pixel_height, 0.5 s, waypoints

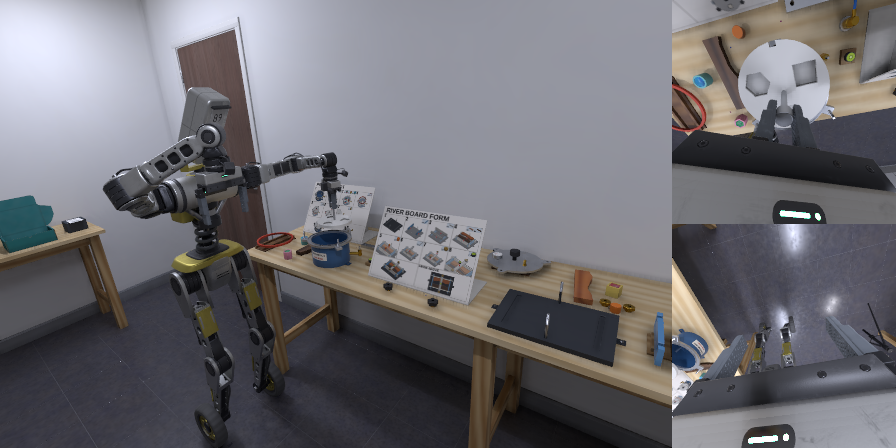R -321 262 912, 0 100 0, -63 0 -78, 110. L -52 445 1539, 0 100 0, 42 0 -91, 21. Base. Camera 699, -3 33 94, 100 9 0

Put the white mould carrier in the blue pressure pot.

R226213437 L326215217500500500479 B500500500
